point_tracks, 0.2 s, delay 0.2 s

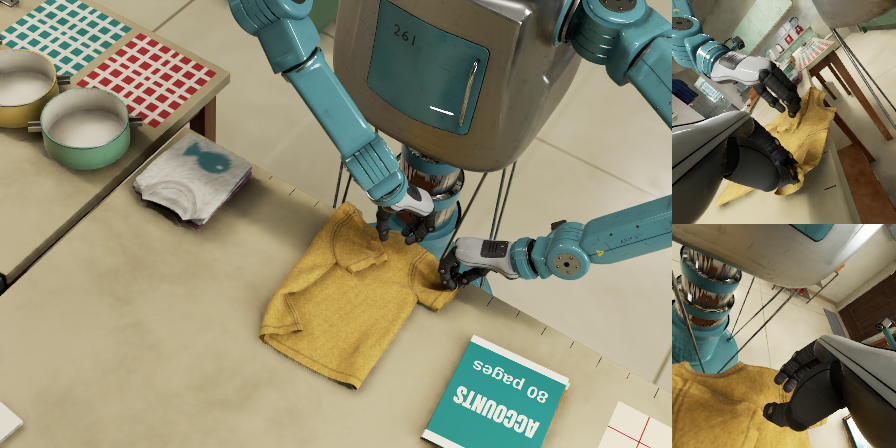R 101 16 1720, -22 65 73, 94 -6 34, 26, tips 15 26 124, 21 67 125, 4 68 125. L 195 91 1700, -35 54 77, 90 41 12, 0, tips 15 -40 125, 22 -49 125, 5 -48 125. Base. Camera 2166, 9 -63 -77
0: (415.7, 183.9, 1.633)
1: (382.7, 233.7, 1.712)
2: (408.3, 232.0, 1.728)
3: (0.015, 0.026, 0.124)
4: (0.021, 0.067, 0.125)
5: (0.004, 0.068, 0.125)
10: (487.2, 239.8, 1.608)
11: (458.8, 280.7, 1.701)
12: (448.0, 275.7, 1.699)
13: (0.015, -0.040, 0.125)
14: (0.022, -0.049, 0.125)
15: (0.005, -0.048, 0.125)
base: (0.000, 0.000, 0.000)

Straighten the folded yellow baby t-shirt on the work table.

0: (397.1, 176.4, 1.612)
1: (367.4, 225.8, 1.696)
2: (394.4, 225.4, 1.708)
3: (0.015, 0.026, 0.125)
4: (0.021, 0.068, 0.125)
5: (0.004, 0.069, 0.125)
10: (486.3, 236.9, 1.603)
11: (458.4, 278.4, 1.697)
12: (447.5, 273.4, 1.694)
13: (0.020, -0.075, 0.108)
14: (0.018, -0.027, 0.114)
15: (0.005, -0.038, 0.119)
